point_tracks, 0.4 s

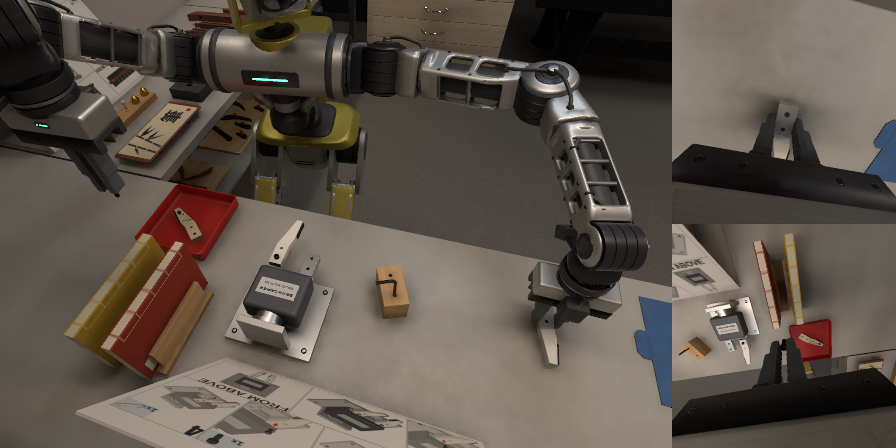R -302 -56 495, 4 63 78, -97 -17 19, 9. L 364 161 646, 4 63 77, 95 22 -23, 23. Base. Camera 638, -4 -63 -77
0: (49.2, 100.2, 0.402)
1: (116.1, 182.1, 0.493)
2: (97.5, 178.9, 0.498)
10: (578.0, 280.8, 0.553)
11: (559.5, 320.1, 0.641)
12: (532.7, 313.2, 0.651)
base: (0.000, 0.000, 0.000)

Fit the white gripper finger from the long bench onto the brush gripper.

0: (49.2, 99.7, 0.402)
1: (113.2, 181.2, 0.494)
2: (100.3, 179.0, 0.497)
10: (554.2, 256.7, 0.533)
11: (534.7, 302.5, 0.619)
12: (515.4, 291.7, 0.633)
